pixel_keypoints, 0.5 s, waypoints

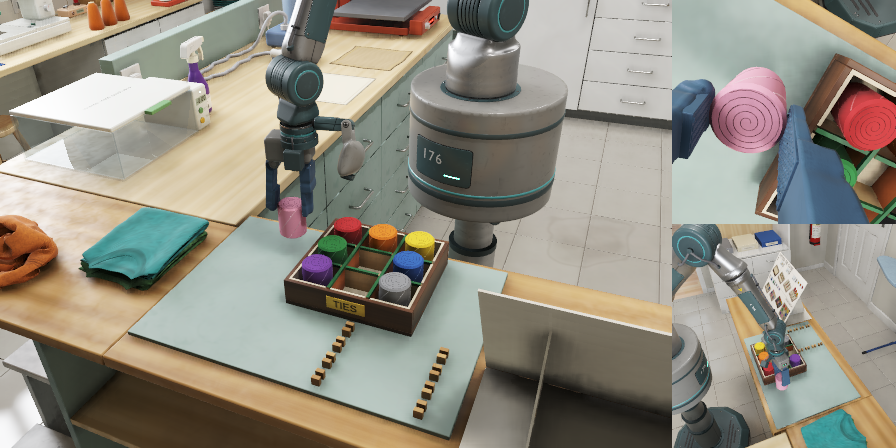R -61 -32 1157, 4 85 53, 97 10 -23, 51. Base. Camera 703, -4 -84 -53

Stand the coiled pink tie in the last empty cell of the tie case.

R494374411479471406514464428 B500500500
